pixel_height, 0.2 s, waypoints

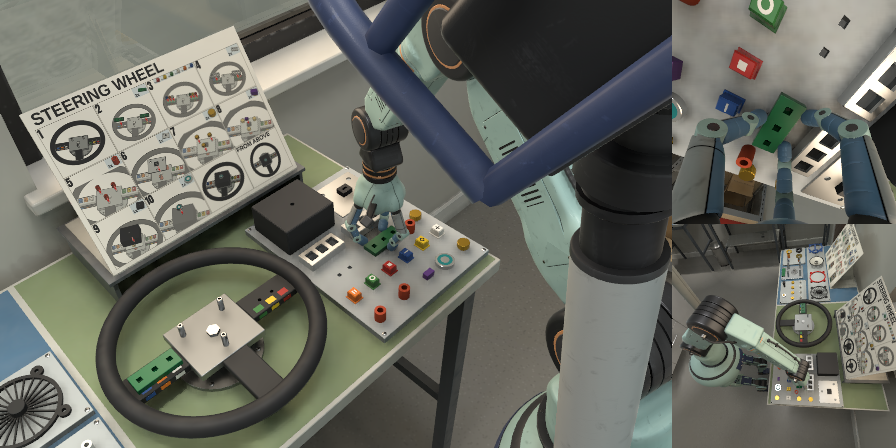R 45 808 841, 0 100 0, -69 0 72, 44, tips 0 -31 147, 26 16 147, -25 15 147. Base. Camera 823, -3 68 74, 100 5 0

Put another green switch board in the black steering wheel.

R378235015500500500494t500505499i496496499m502498499 B500500500
